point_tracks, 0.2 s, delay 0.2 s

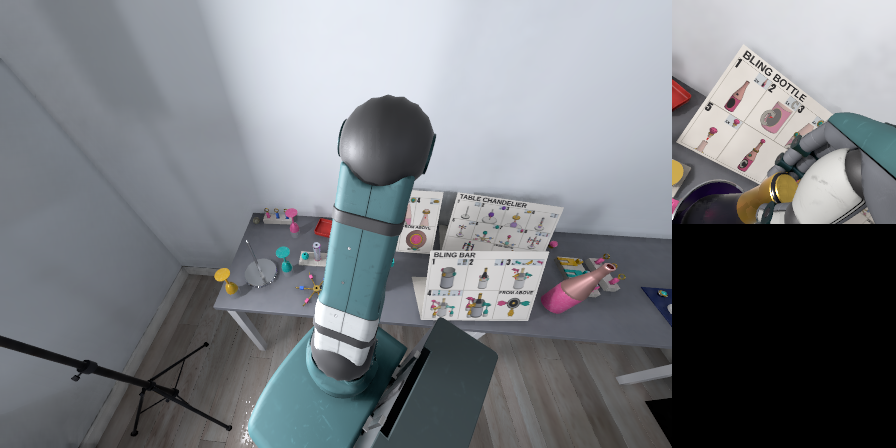R 142 37 841, 0 66 75, 34 -70 62, 22, tips 15 27 124, 23 63 126, 6 65 126. Base. Head -52 49. Camera 993, 0 -66 -75
0: (381.9, 209.0, 0.751)
1: (375.4, 238.5, 0.828)
2: (378.3, 229.5, 0.854)
3: (0.015, 0.027, 0.124)
4: (0.023, 0.063, 0.126)
5: (0.006, 0.065, 0.126)
base: (0.000, 0.000, 0.000)
head: (-0.900, 0.850)

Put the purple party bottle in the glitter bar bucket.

0: (380.7, 216.4, 0.775)
1: (375.1, 242.7, 0.857)
2: (376.9, 237.0, 0.873)
3: (0.016, 0.056, 0.113)
4: (0.021, 0.048, 0.120)
5: (0.005, 0.047, 0.117)
